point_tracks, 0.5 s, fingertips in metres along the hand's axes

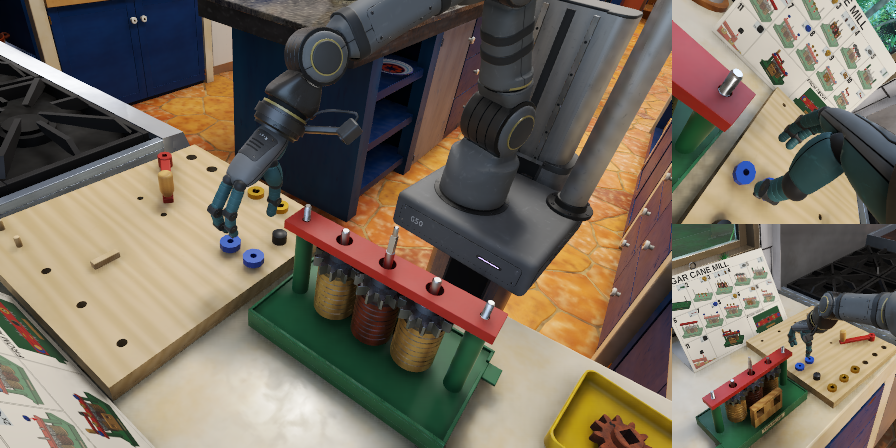R -109 -7 587, -12 78 61, -68 38 -62, 52, tips 13 7 105, 18 71 105, 4 72 105. Base. Camera 471, 11 -79 -61
0: (251.0, 133.4, 0.514)
1: (272.0, 207.3, 0.610)
2: (227.2, 228.3, 0.565)
3 thumb: (0.013, 0.007, 0.105)
4 index: (0.018, 0.071, 0.105)
5 middle: (0.004, 0.072, 0.105)
base: (0.000, 0.000, 0.000)

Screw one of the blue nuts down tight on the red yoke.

0: (251.9, 147.4, 0.525)
1: (272.3, 217.8, 0.621)
2: (228.3, 239.3, 0.575)
3 thumb: (0.012, 0.006, 0.104)
4 index: (0.018, 0.072, 0.105)
5 middle: (0.004, 0.071, 0.105)
